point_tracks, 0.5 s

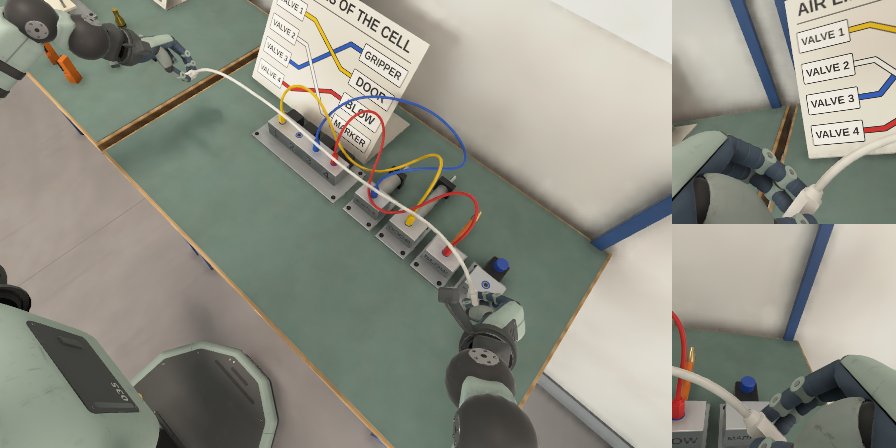R 221 122 568, -14 -10 99, 97 -19 12, 11, tips 13 26 104, 19 49 106, 5 50 104, -8 36 47. L -326 -334 796, 46 44 77, -17 90 -41, 11, tips 12 -27 104, 20 -50 105, 5 -50 105, -9 -36 47. Base. Camera 738, 7 -45 -89
0: (525.6, 330.4, 0.450)
1: (466.4, 302.8, 0.566)
2: (484.5, 298.6, 0.570)
3: (0.013, 0.026, 0.104)
4: (0.019, 0.049, 0.106)
5: (0.005, 0.050, 0.104)
6: (-0.008, 0.036, 0.047)
10: (139.7, 24.7, 0.703)
11: (185.0, 76.8, 0.790)
12: (189.7, 66.7, 0.802)
13: (0.012, -0.027, 0.104)
14: (0.020, -0.050, 0.105)
15: (0.005, -0.050, 0.105)
16: (-0.009, -0.036, 0.047)
base: (0.000, 0.000, 0.000)

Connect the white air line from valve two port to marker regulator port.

0: (545.2, 330.5, 0.457)
1: (493.0, 281.6, 0.568)
2: (505.4, 282.2, 0.569)
3: (0.015, 0.047, 0.096)
4: (0.018, 0.036, 0.102)
5: (0.004, 0.044, 0.101)
6: (-0.008, 0.035, 0.048)
10: (157.7, 12.7, 0.694)
11: (213.5, 54.8, 0.770)
12: (214.3, 48.7, 0.779)
13: (0.015, -0.047, 0.096)
14: (0.018, -0.040, 0.101)
15: (0.004, -0.041, 0.101)
